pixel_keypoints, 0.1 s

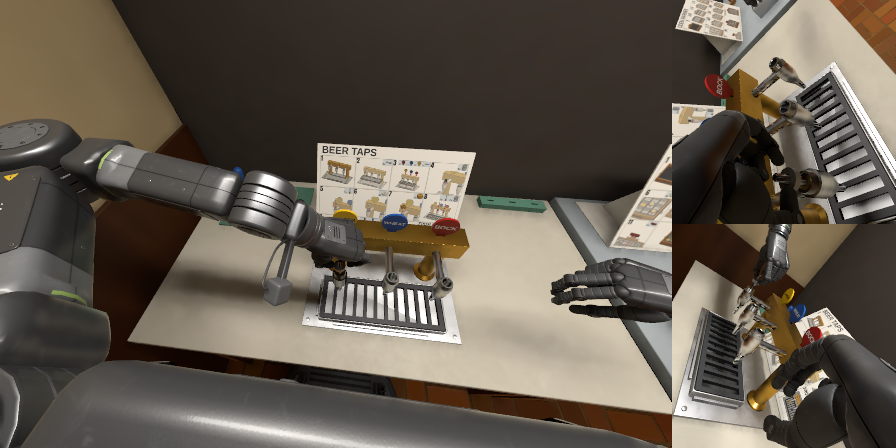R 413 138 396, -36 41 84, -82 -57 -7, 26, tips 15 26 124, 24 67 126, 7 68 126, -10 40 66, -21 39 60. L 10 83 452, -2 49 87, -100 3 -4, 13, tips 17 -26 107, 18 -65 108, 6 -44 68, -10 -42 60, -22 -40 54. Base. Head 7 52. Camera 622, 0 -60 -80

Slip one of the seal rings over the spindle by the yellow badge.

R843600500742627500721603499t500499500i500499500m500500500r500500500l500500500 L507517478494557483514555484t499508500i499491499m500500503r500500502l500500502 B500500500 E499500
